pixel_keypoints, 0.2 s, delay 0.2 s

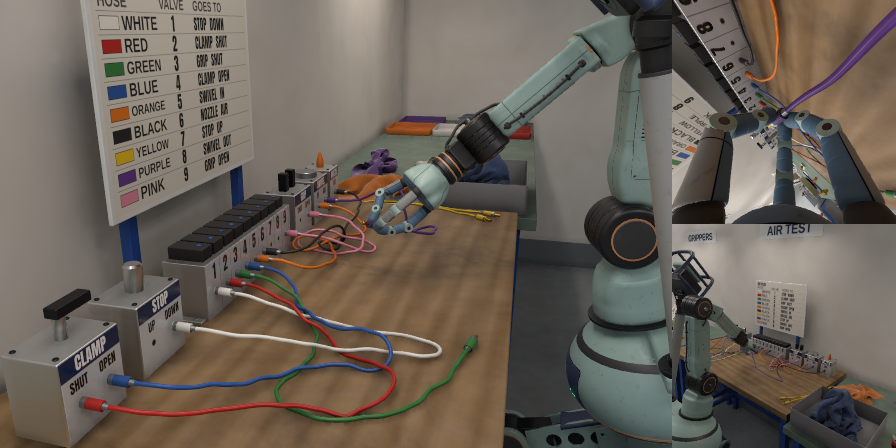R 81 2 1145, -77 64 4, 50 63 -59, 5, tips 0 -18 144, 5 5 145, -5 4 145. Base. Camera 461, -1 -95 -30

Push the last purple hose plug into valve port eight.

R543425509497475551499495528t500526484i469480468m532481468 B500500500
